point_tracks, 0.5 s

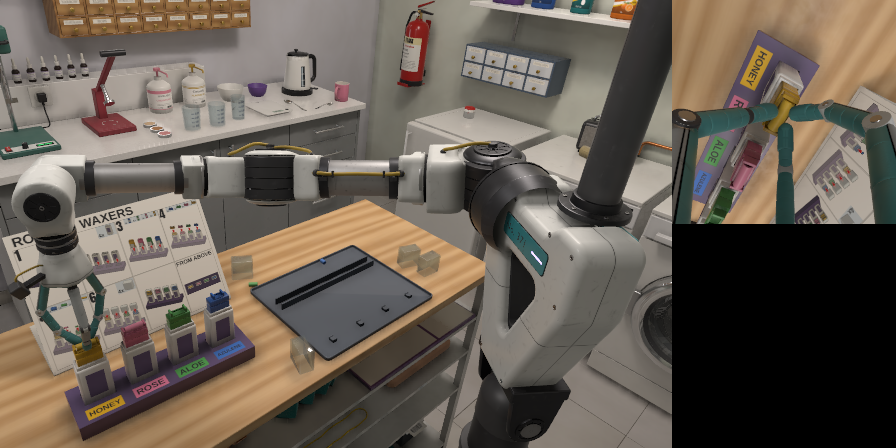R -454 210 881, -6 86 50, -61 -43 67, 11, tips 0 -13 199, 9 7 198, -9 7 198. Base. Camera 811, 6 -87 -49
0: (69.0, 286.1, 0.821)
1: (85.9, 344.2, 0.871)
2: (81.3, 334.1, 0.892)
3: (0.000, -0.013, 0.199)
4: (0.009, 0.007, 0.198)
5: (-0.009, 0.007, 0.198)
base: (0.000, 0.000, 0.000)

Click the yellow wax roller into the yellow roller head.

0: (68.7, 285.0, 0.820)
1: (84.8, 341.4, 0.874)
2: (81.8, 334.9, 0.887)
3: (0.000, -0.006, 0.197)
4: (0.006, 0.003, 0.197)
5: (-0.005, 0.003, 0.197)
